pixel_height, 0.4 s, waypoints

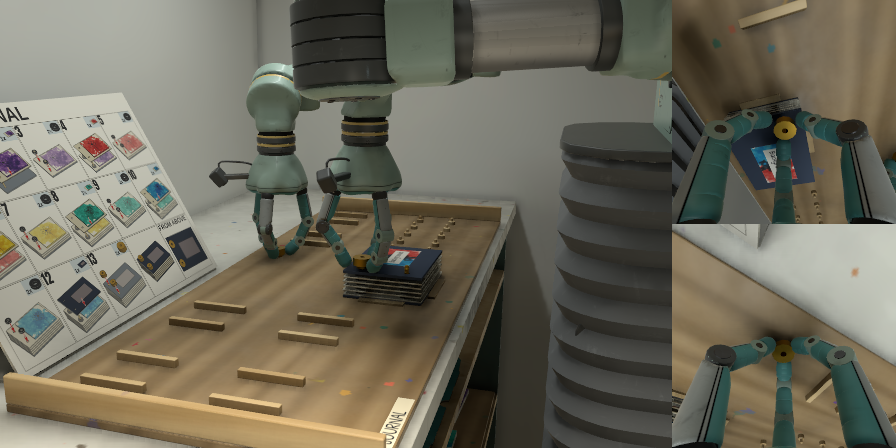R -91 300 1108, 0 100 0, 30 0 95, 20, tips 0 -19 146, 15 9 147, -15 9 146. L 36 262 916, 0 100 0, -100 0 4, 31, tips 0 23 147, 20 -12 147, -20 -12 147. Base. Camera 325, 0 23 97, 100 0 0

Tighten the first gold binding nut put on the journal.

R277246025500500500485t501505498i493496497m507497497 L362256063499389500499t500500500i500500500m500500500 B500500500
